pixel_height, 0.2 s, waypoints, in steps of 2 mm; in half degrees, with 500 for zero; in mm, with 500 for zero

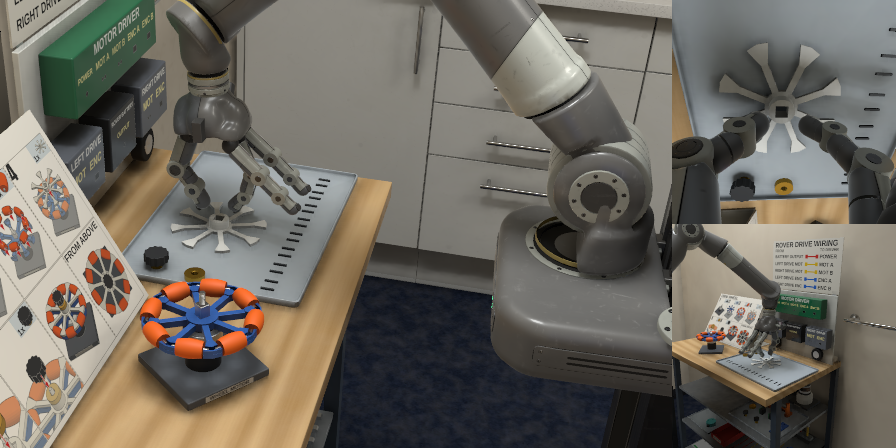R -138 780 1386, 7 100 -2, 97 -7 -22, 28, tips 0 -27 176, 30 125 157, 0 25 178, -30 125 157. Camera 1640, 3 51 86, 100 -5 0

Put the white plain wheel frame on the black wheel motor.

R218200426500501500510t500495500i500499500m500505500r500500500
